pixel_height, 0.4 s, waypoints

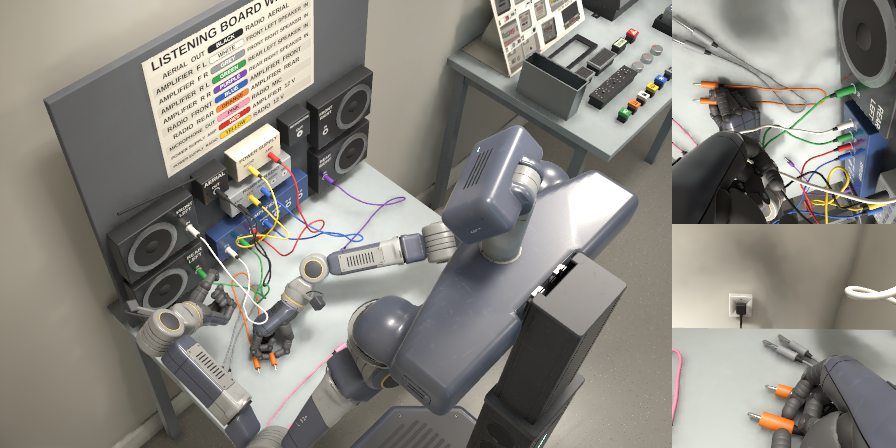R -117 1572 832, 2 85 -53, -94 -15 -29, 1, tips 18 36 106, 18 61 108, 6 43 74, -10 40 66, -21 39 59. L -213 1316 883, 41 -3 91, -11 -99 2, 12, tips 18 -28 106, 18 -67 108, 7 -44 74, -10 -40 66, -21 -39 59. Base. Camera 1571, 2 79 62, 100 -2 0

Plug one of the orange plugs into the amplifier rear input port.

R280358006500504498499t501510494i502488493m500500497r500500497l500501497 L221278254500500500499t500500500i500500499m500500500r500500500l500500500 B500500500
